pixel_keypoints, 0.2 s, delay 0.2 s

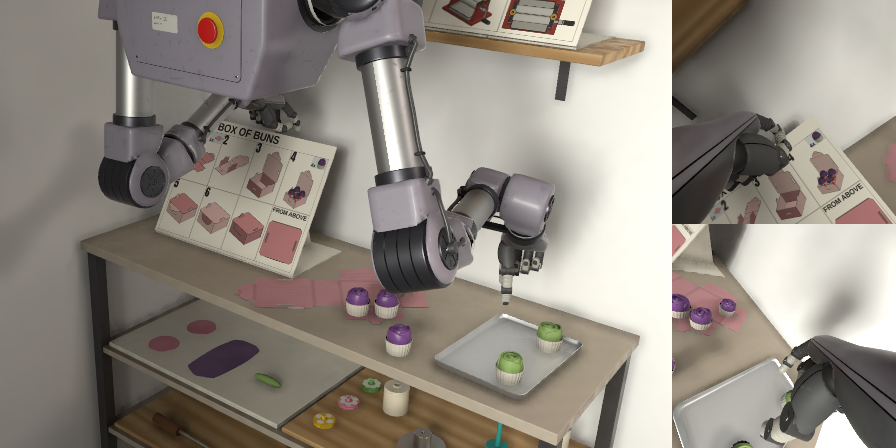R 301 110 1444, -4 93 36, 24 -34 91, 44, tips 15 5 125, 24 86 126, 5 44 74, -11 40 66, -27 37 60. L -129 -180 1754, 12 82 56, -58 52 -63, 0, tips 33 -78 95, 26 -110 122, 5 -40 63, -11 -38 58, -27 -36 55. Base. Camera 764, 4 -93 -36

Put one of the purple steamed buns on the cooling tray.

R646560476641669477637641478t500501500i500502500m500500500r500501500l500500499 L427297497433377497439371497t500500501i500500500m500500500r500500500l500500500 B500500500
